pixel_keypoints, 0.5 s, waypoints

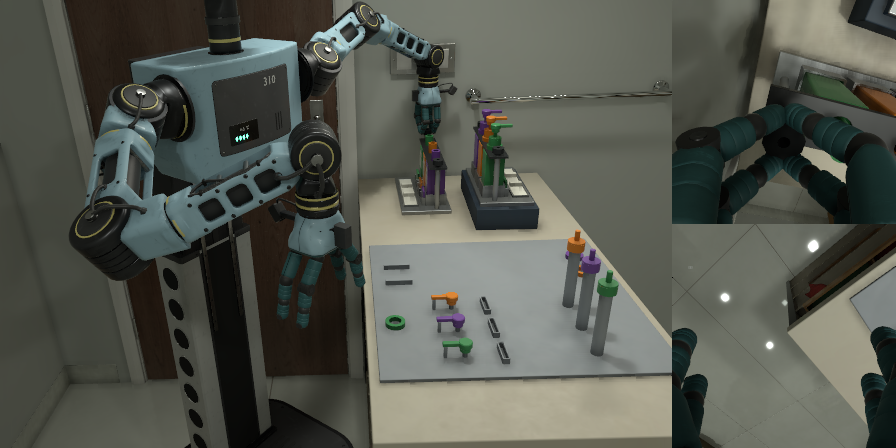R -19 102 896, 4 90 43, 63 -36 69, 112, tips 19 -66 131, 19 66 131, -19 66 131, -19 -66 131. L 279 -290 1875, 4 90 43, 23 41 -88, 0, tips 19 6 130, 19 -6 129, -19 -7 130, -19 5 129. Base. Camera 720, -4 -90 -43

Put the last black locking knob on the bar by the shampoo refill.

R481492500456633500513575500 L590301500t499496498i500506497m500508496r500493497 B500500500
